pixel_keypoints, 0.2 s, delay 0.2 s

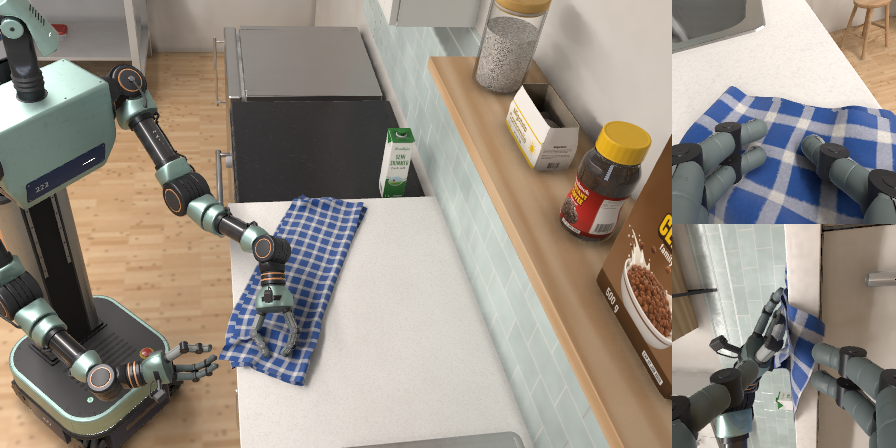R -293 303 1530, 97 -23 12, 7 70 71, 39, tips 0 -28 145, 12 29 146, -12 28 146. L -138 290 1532, 6 97 -23, -99 9 11, 26, tips 0 22 145, 12 -21 147, -12 -21 147. Camera 2194, 9 -73 -68

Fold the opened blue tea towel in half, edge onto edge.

R328711498379681500383700497t500505499i500496499m500496499 L437610501429688501451685501t500502500i500500500m500500500
